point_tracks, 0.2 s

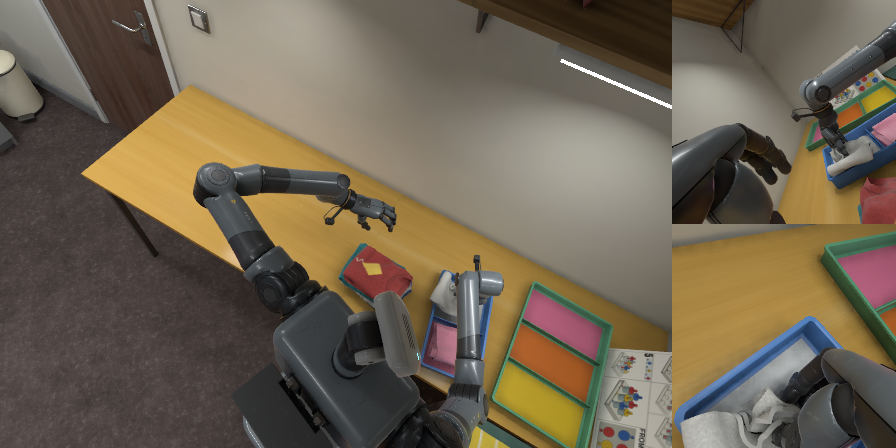R 438 248 1355, -57 28 77, 82 30 50, 2, tips 14 39 122, 24 57 124, 6 59 124, -13 53 121. L 139 9 1237, 36 53 76, -92 6 39, 59, tips 17 -9 123, 27 -84 125, 6 -85 124, -16 -85 121. Base. Camera 2115, 11 -50 -86
0: (487.7, 287.7, 1.262)
1: (456.0, 291.9, 1.349)
2: (460.1, 293.2, 1.360)
3: (0.014, 0.039, 0.122)
4: (0.024, 0.057, 0.124)
5: (0.006, 0.059, 0.124)
6: (-0.013, 0.053, 0.121)
10: (366.9, 204.5, 1.146)
11: (366.3, 226.3, 1.253)
12: (389.7, 225.0, 1.222)
13: (0.017, -0.009, 0.123)
14: (0.027, -0.084, 0.125)
15: (0.006, -0.085, 0.124)
16: (-0.016, -0.085, 0.121)
base: (0.000, 0.000, 0.000)

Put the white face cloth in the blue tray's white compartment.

0: (488.1, 287.6, 1.263)
1: (456.6, 292.3, 1.351)
2: (460.3, 293.5, 1.360)
3: (0.022, 0.073, 0.104)
4: (0.023, 0.037, 0.115)
5: (0.006, 0.047, 0.119)
6: (-0.013, 0.052, 0.121)
10: (366.9, 204.5, 1.146)
11: (366.3, 226.3, 1.253)
12: (389.6, 225.0, 1.222)
14: (0.027, -0.085, 0.125)
